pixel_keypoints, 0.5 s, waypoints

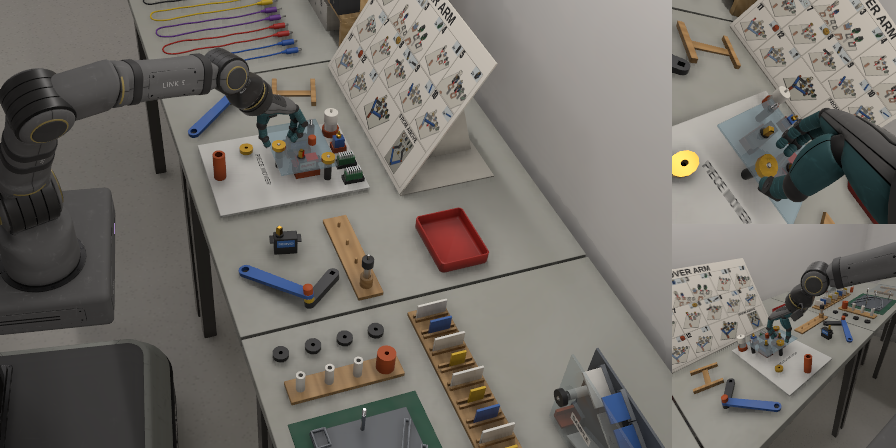R -103 -157 1647, -4 71 71, 87 -32 37, 37, tips 12 14 104, 17 64 106, 3 63 105. Camera 1134, 4 -71 -71

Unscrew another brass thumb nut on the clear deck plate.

R442290500428365510458376490t500500500i500499500m500500500
